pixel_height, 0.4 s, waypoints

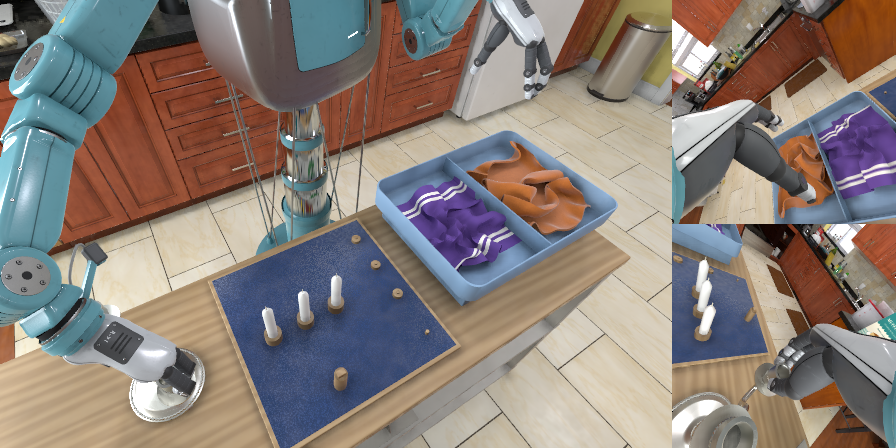R -221 526 177, 0 100 0, 94 0 -34, 21, tips 16 29 125, 24 64 125, 6 66 125. L 317 341 659, 0 100 0, -70 0 72, 96, tips 15 12 123, 21 -106 124, 4 -106 125. Base. Camera 713, 1 75 66, 100 -2 0

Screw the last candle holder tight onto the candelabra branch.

R168374187499495501483t502531487i497486495m500483494 L501078372 B500500500
